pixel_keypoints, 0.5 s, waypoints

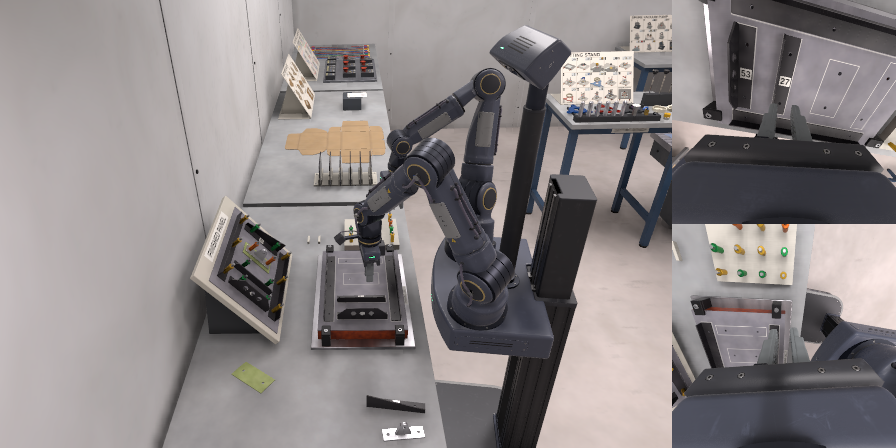R 204 -64 1753, 3 84 54, 99 -9 8, 17. L 99 153 1571, 3 84 53, -11 -53 84, 19. Base. Camera 1966, -3 -84 -54

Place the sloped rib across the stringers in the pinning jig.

R563402548556449546567447546 L543598401543639411543659400
